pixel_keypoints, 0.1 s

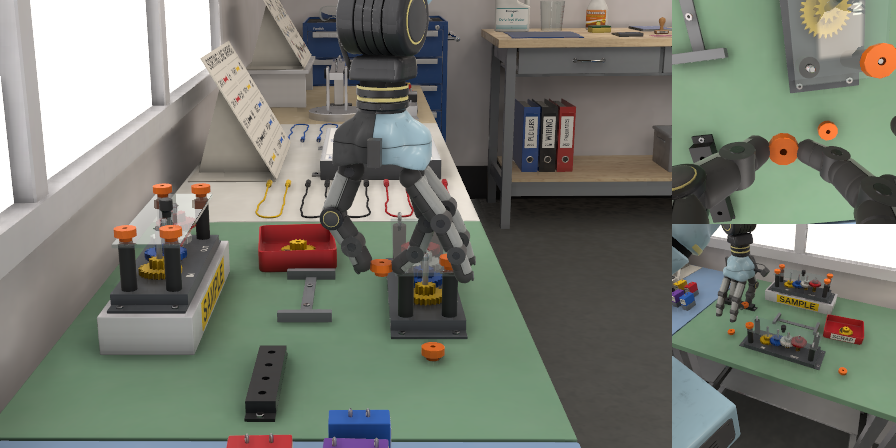R 55 38 1135, 1 96 27, 98 4 -19, 21, tips 0 -24 176, 30 98 175, 0 21 178, -30 100 174. Base. Camera 462, -1 -96 -27

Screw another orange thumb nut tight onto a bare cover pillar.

R552376512541522506562520517t500511496i500496501m500484494r500497501 B500500500
